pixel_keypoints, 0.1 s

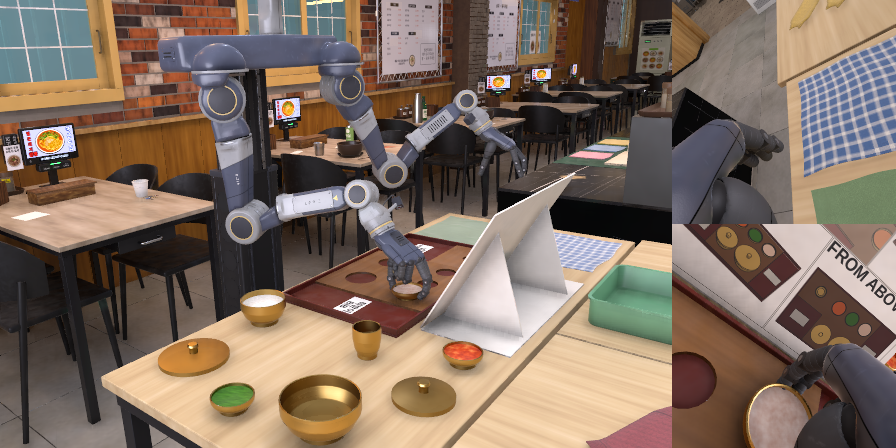R 162 146 1307, 4 96 29, 76 16 -63, 62, tips 15 8 124, 24 84 125, 7 86 125, -10 43 56, -22 42 51. L 495 -154 1739, 4 96 28, -94 -6 34, 96, tips 15 12 123, 21 -106 124, 4 -106 125, -13 -107 122, -28 -104 102. Base. Camera 547, -4 -96 -28

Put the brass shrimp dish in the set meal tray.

R570519500556589499584601502t500499500i500501500m500501500r500500500l500500500 B500500500
